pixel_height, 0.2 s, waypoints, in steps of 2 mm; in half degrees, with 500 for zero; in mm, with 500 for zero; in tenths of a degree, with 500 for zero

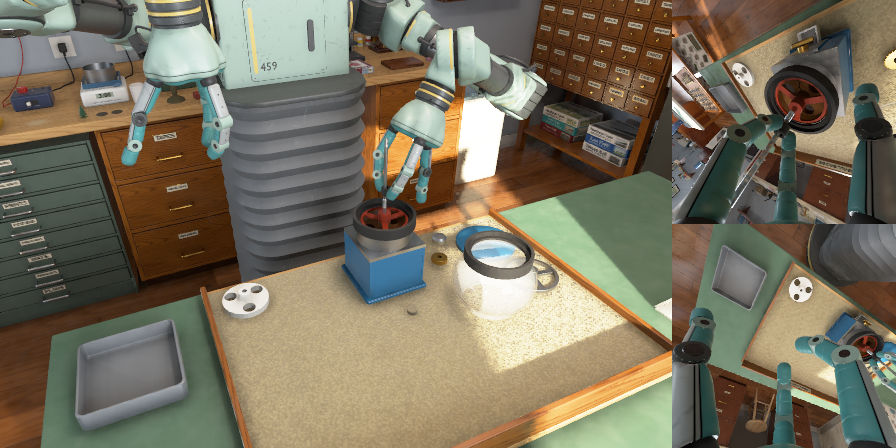R -185 256 594, 0 100 0, 92 0 39, 75, tips 0 -90 144, 20 12 147, -20 12 147. L 79 404 736, -45 84 -29, 70 54 46, 63, tips 0 91 144, 12 -4 148, -16 -2 151. Base. Camera 1393, -2 55 84, 100 3 0

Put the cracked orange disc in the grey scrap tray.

R200143568501500498499t500500500i499500500m501500500 L388201478505500493485i494502497m504502499 B500500500
